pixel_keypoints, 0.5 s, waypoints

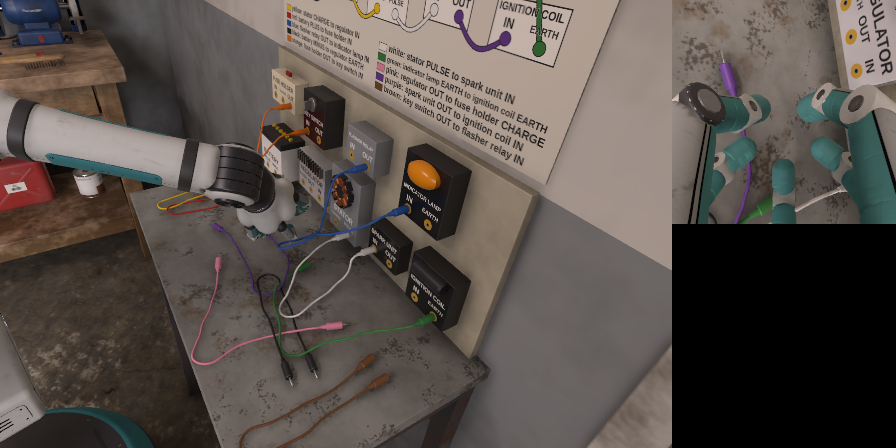R -105 -18 802, 11 18 98, 92 36 -17, 42, tips 0 -29 147, 27 -9 147, 17 23 147, -17 24 146, -28 -9 146. Base. Camera 553, 5 -80 -59

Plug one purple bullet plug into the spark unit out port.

R429460510423475505456491514t500500500i500500500m500500500r500500500l501501500 B500500500
